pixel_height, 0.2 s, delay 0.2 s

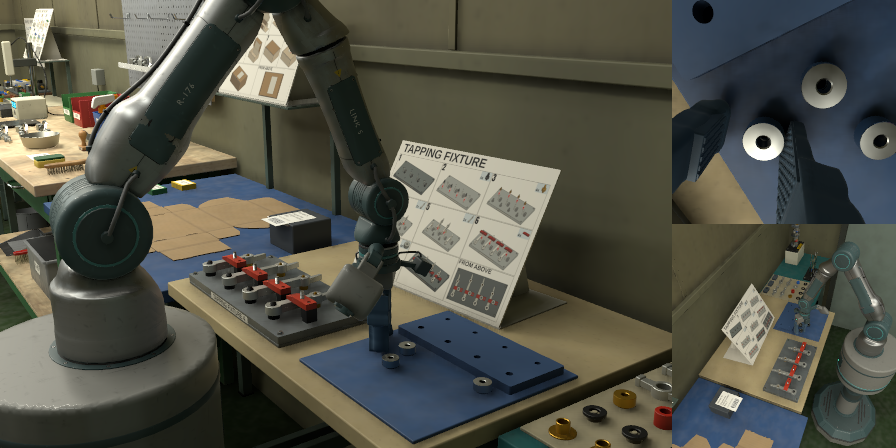R 58 548 1170, 0 100 0, -15 0 -99, 40. Base. Camera 560, -1 28 96, 100 3 0

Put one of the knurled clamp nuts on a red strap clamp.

R378343010500500500460 B500500500
